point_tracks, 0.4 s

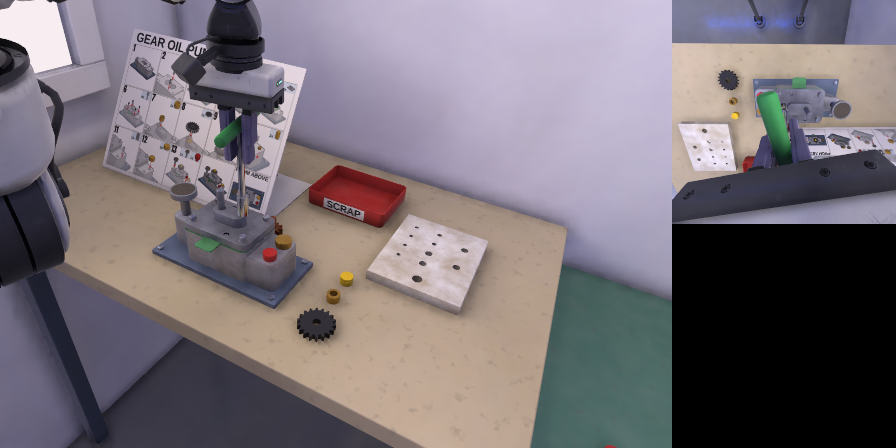R -134 -100 632, -9 82 57, -97 -21 15, 16. Base. Camera 517, 7 -81 -58
0: (235.5, 63.4, 0.564)
1: (250.7, 153.6, 0.630)
2: (226.6, 148.7, 0.635)
base: (0.000, 0.000, 0.000)

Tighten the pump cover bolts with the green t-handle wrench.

0: (233.8, 79.5, 0.553)
1: (243.9, 168.7, 0.620)
2: (230.4, 165.7, 0.623)
